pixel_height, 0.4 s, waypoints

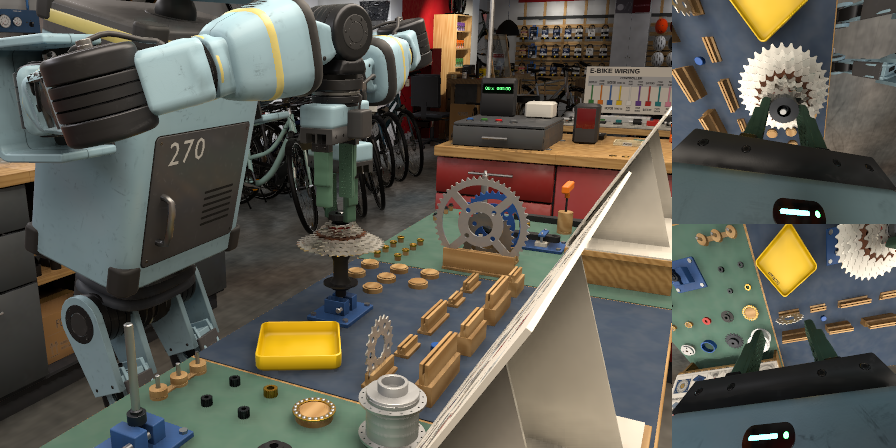R -1 189 866, 0 100 0, 45 0 89, 56. L 6 267 1073, 1 100 0, -66 0 75, 37. Camera 451, 0 26 97, 100 0 0

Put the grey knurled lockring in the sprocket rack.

R335192263 L339210187500500500463
